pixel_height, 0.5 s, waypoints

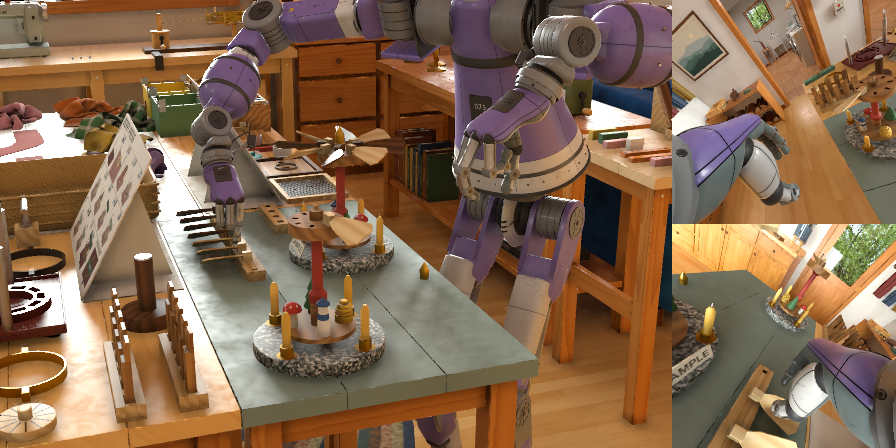R -213 619 1772, 0 100 0, 30 0 -96, 12, tips 15 28 125, 15 66 125, 7 43 74, -10 40 66. L 204 373 1244, -2 100 0, 88 2 47, 44, tips 15 -17 124, 23 -76 125, 7 -76 125, -10 -40 66. Base. Camera 701, -1 32 95, 100 2 0

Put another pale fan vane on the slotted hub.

R235237071500500500501t500499500i500500500m500500500r500500500 L488187327t500500500r500500500
